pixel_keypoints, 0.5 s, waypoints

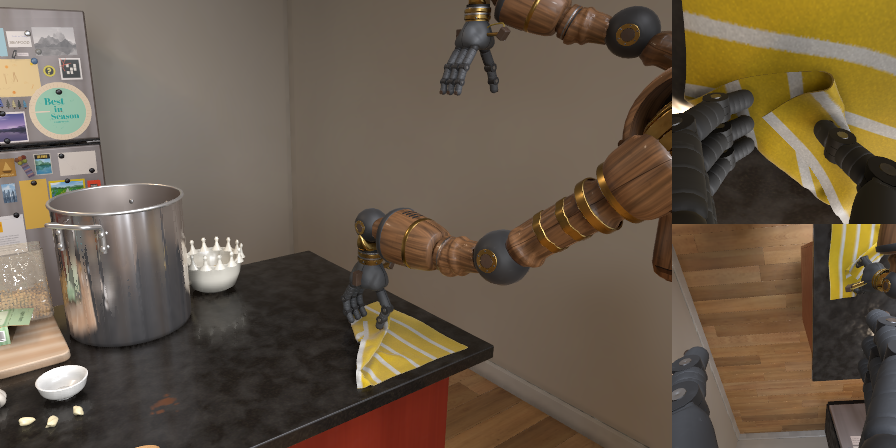R 324 -324 1289, 0 96 28, -83 16 -54, 126, tips 0 -75 145, 23 74 147, 0 74 147, -23 74 147. L 77 224 1299, -1 95 30, 72 22 -66, 50, tips 0 35 145, 23 -33 147, 0 -33 147, -23 -33 147. Camera 1514, 0 -96 -28

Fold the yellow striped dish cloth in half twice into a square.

R638215500 L535572496537644508529639485t500472493i500518497m500518497r500518497
